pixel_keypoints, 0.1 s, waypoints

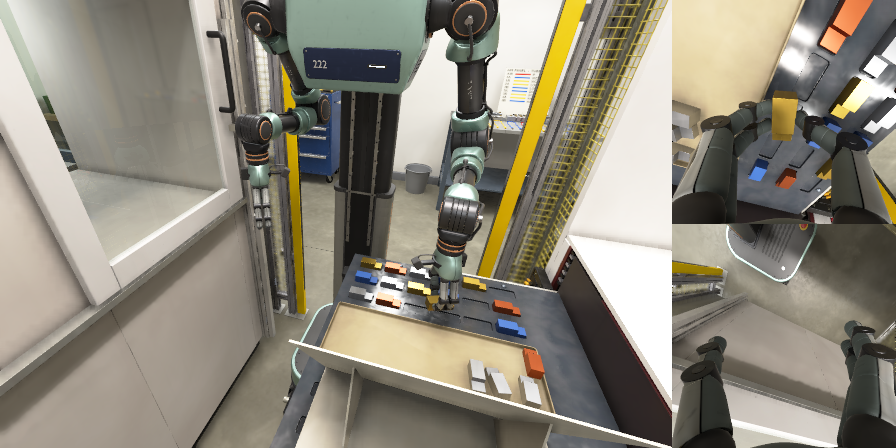R -211 -38 898, -2 86 51, 22 50 -84, 126, tips 0 -75 146, 12 74 147, -12 74 147. L 249 183 757, -1 86 50, -9 -50 86, 20, tips 0 18 145, 12 -18 146, -12 -19 146. Base. Camera 620, 2 -86 -51

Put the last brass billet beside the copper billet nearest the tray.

R423421500t500500500i500500500m500500500 L594542535585595525585605542t500481492i500516494m500516494 B500500500
